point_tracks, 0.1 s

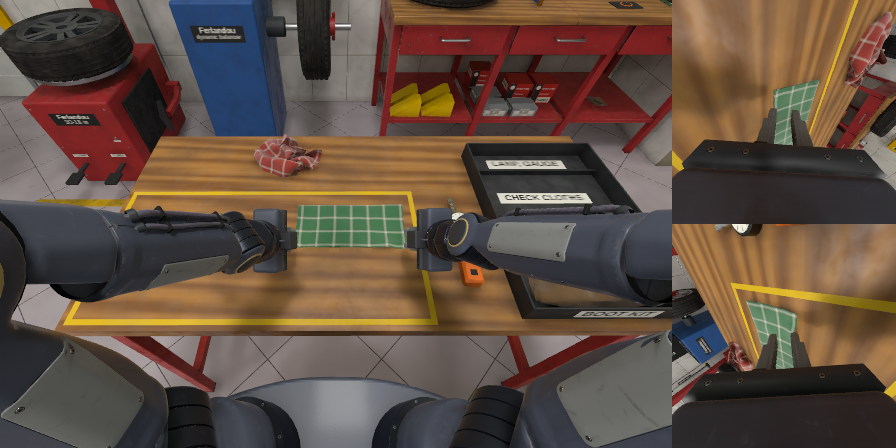R 158 30 663, -21 3 98, 0 100 -3, 19. L -98 32 659, 21 3 98, 0 -100 3, 20. Base. Head 0 52. Camera 617, 0 -61 -79
0: (440.1, 238.7, 0.546)
1: (409.6, 228.2, 0.664)
2: (409.7, 246.6, 0.663)
10: (263.8, 239.7, 0.542)
11: (288.5, 228.7, 0.659)
12: (288.5, 247.7, 0.658)
base: (0.000, 0.000, 0.000)
head: (0.001, 0.909)

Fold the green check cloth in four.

0: (441.3, 237.0, 0.541)
1: (410.4, 227.9, 0.660)
2: (410.6, 246.4, 0.658)
10: (263.3, 237.8, 0.537)
11: (288.2, 228.2, 0.655)
12: (288.2, 247.3, 0.653)
